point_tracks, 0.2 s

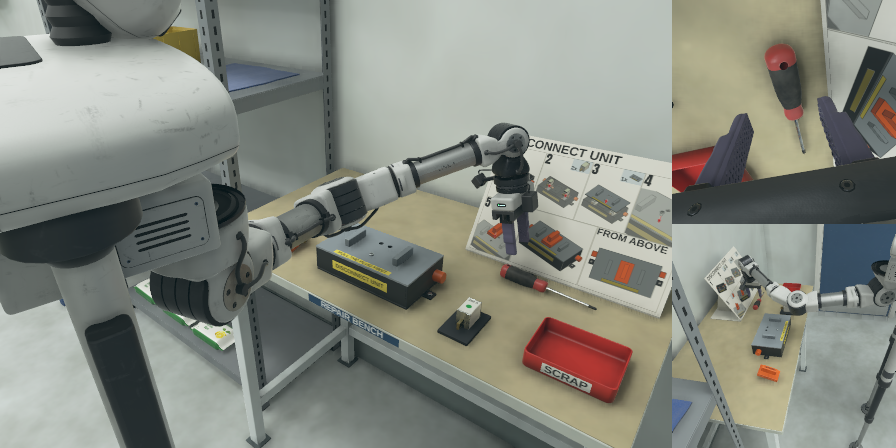R 389 40 1051, 21 92 32, 65 -38 66, 56. Base. Camera 649, -3 -88 -48
0: (511.5, 188.5, 1.012)
1: (509.2, 248.9, 1.026)
2: (523.7, 234.5, 1.076)
base: (0.000, 0.000, 0.000)

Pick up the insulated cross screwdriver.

0: (501.7, 200.0, 1.039)
1: (508.1, 259.1, 1.040)
2: (522.5, 244.4, 1.090)
